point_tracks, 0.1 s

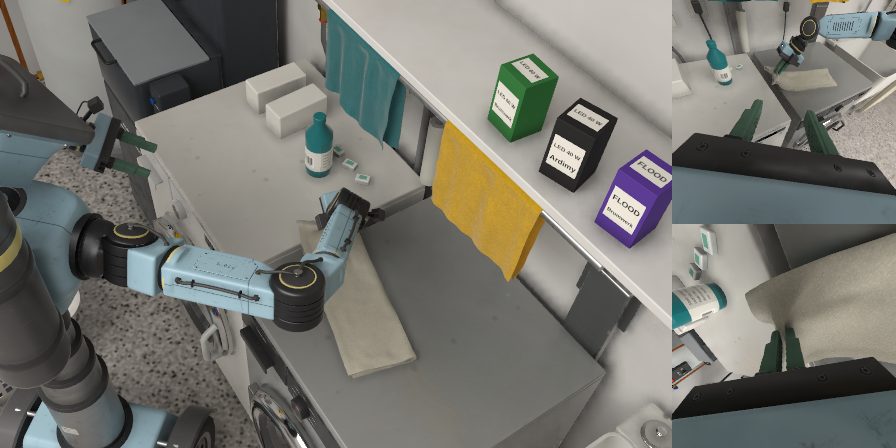R -17 2 1744, -21 16 97, 26 96 -10, 7. L -390 -133 1556, 88 32 35, -6 81 -58, 58. Camera 1422, 3 -64 -77
0: (338.6, 215.1, 1.628)
1: (326.1, 218.1, 1.746)
2: (329.1, 229.4, 1.743)
10: (88.6, 137.6, 1.514)
11: (142.2, 173.3, 1.533)
12: (150.2, 144.5, 1.579)

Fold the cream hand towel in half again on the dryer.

0: (341.9, 218.3, 1.611)
1: (328.6, 218.8, 1.728)
2: (331.2, 229.1, 1.727)
